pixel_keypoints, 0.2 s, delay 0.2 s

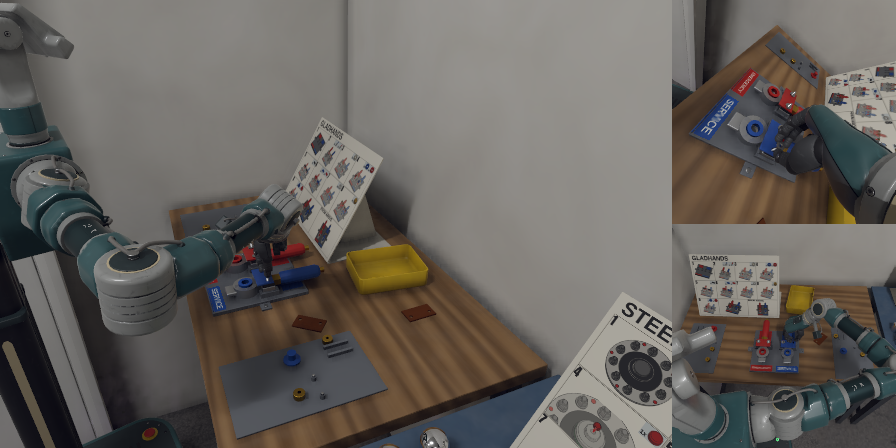R -155 102 1059, 1 89 46, -33 -43 84, 8, tips 16 36 123, 24 59 125, 6 58 125, -10 42 59, -22 41 54. Base. Camera 1530, -1 -89 -46

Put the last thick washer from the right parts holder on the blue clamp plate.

R428502496432575505430567498t501505499i499497499m500498499r500500500l501500500 B500500500
